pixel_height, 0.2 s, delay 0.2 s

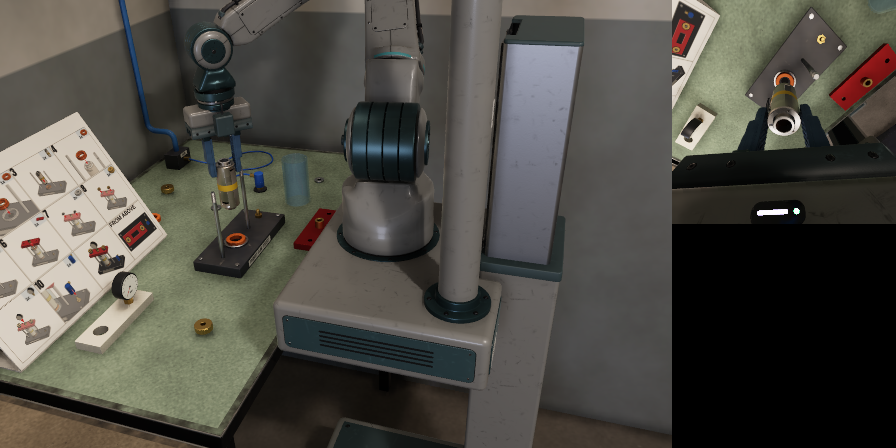R -229 485 1055, -1 100 0, 90 1 44, 37. Base. Camera 671, -2 50 86, 100 5 0

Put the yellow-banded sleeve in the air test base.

R227190136500500500494 B500500500
